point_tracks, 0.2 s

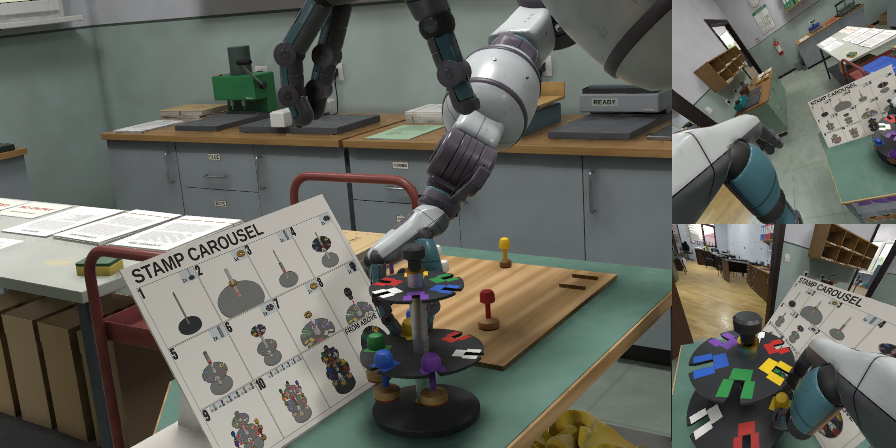R 105 139 1335, 14 99 -10, -99 13 -11, 11, tips 22 37 153, 23 80 155, 9 56 79. L 42 -109 815, 10 96 25, 93 0 -38, 119, tips 21 14 152, 30 -130 154, 6 -130 154. Base. Camera 590, -10 -96 -25
0: (396.6, 237.0, 1.347)
1: (419.1, 318.2, 1.337)
2: (398.1, 321.1, 1.333)
3: (0.022, 0.037, 0.153)
4: (0.023, 0.080, 0.155)
5: (0.009, 0.056, 0.079)
10: (370.5, -44.0, 0.785)
11: (460.3, 93.9, 0.789)
12: (310.0, 101.6, 0.841)
13: (0.021, 0.014, 0.152)
14: (0.030, -0.130, 0.154)
15: (0.006, -0.130, 0.154)
base: (0.000, 0.000, 0.000)

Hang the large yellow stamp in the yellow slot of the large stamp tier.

0: (396.7, 237.4, 1.347)
1: (419.7, 318.5, 1.337)
2: (397.5, 321.6, 1.333)
3: (0.022, 0.035, 0.153)
4: (0.023, 0.081, 0.155)
5: (0.009, 0.056, 0.078)
10: (370.3, -43.9, 0.785)
11: (460.1, 94.0, 0.789)
12: (309.9, 101.7, 0.841)
